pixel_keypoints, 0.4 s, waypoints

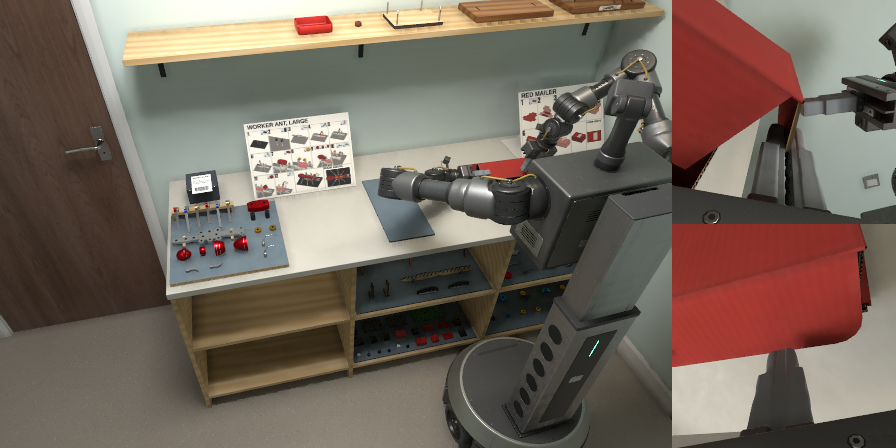R 707 -210 1836, -24 58 78, 96 0 30, 0. L 569 -192 1855, 98 -14 15, 11 -30 -95, 2. Base. Camera 2037, 0 -75 -66

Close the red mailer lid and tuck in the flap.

R699387511679420510683420510 L618431505647424508646425502 B500500500
